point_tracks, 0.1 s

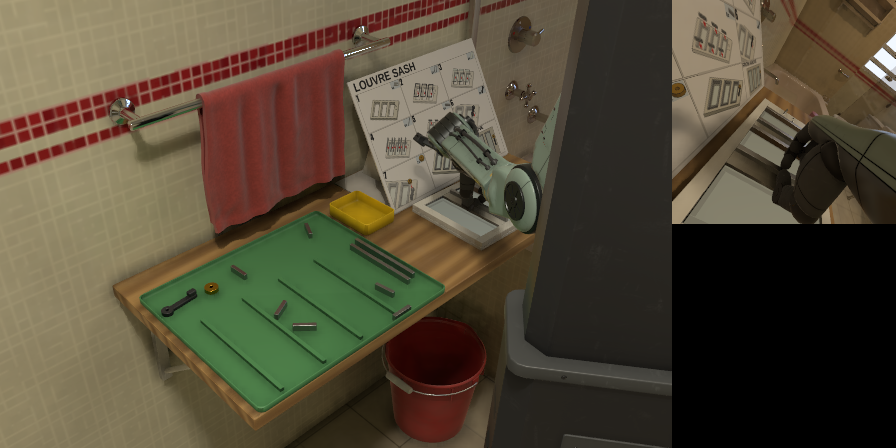R 313 -40 1530, 3 79 61, 81 -37 45, 0, tips 23 45 129, 25 67 131, 8 54 76, -14 51 67. Base. Camera 832, 0 -84 -55
0: (483.9, 158.0, 1.457)
1: (475.3, 206.5, 1.525)
2: (481.9, 203.2, 1.534)
3: (0.023, 0.045, 0.129)
4: (0.025, 0.067, 0.131)
5: (0.008, 0.054, 0.076)
6: (-0.014, 0.051, 0.067)
base: (0.000, 0.000, 0.000)

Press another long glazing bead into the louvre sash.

0: (484.1, 160.2, 1.459)
1: (475.5, 208.6, 1.528)
2: (482.1, 205.3, 1.537)
3: (0.023, 0.051, 0.127)
4: (0.026, 0.061, 0.128)
